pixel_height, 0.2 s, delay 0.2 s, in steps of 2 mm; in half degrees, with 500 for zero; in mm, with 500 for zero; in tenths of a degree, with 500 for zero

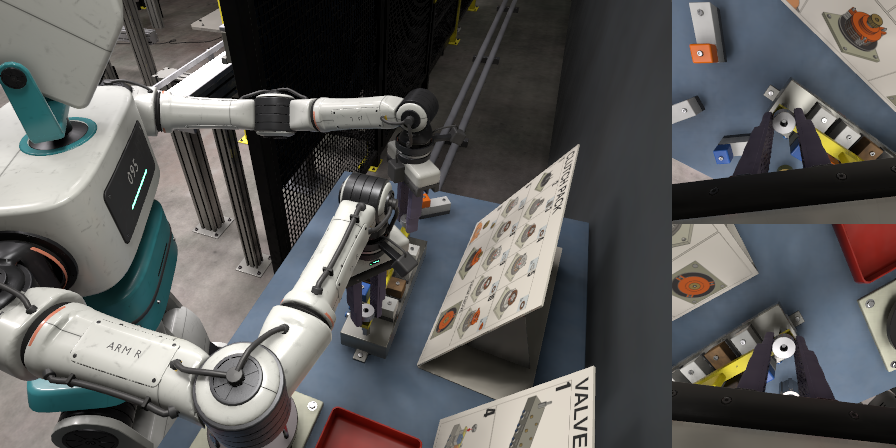R 25 656 488, 0 100 0, -88 0 -47, 28. L 124 656 724, 0 100 0, 35 0 -94, 29. Base. Camera 1606, -3 67 74, 100 4 0

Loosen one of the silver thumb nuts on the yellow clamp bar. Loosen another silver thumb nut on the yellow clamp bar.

R365311476500399501472 L407219476500400499472 B500500500
